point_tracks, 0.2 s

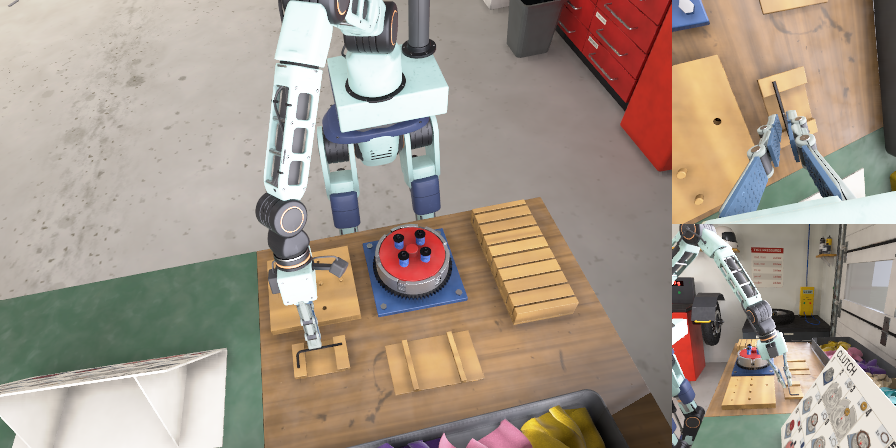R -45 219 932, 17 84 51, 8 50 -86, 11. Base. Camera 903, -13 -62 -77
0: (299.8, 287.0, 0.871)
1: (311.8, 328.8, 0.946)
2: (312.5, 340.0, 0.919)
base: (0.000, 0.000, 0.000)

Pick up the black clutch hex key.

0: (300.5, 292.6, 0.875)
1: (312.6, 333.8, 0.949)
2: (313.2, 345.1, 0.922)
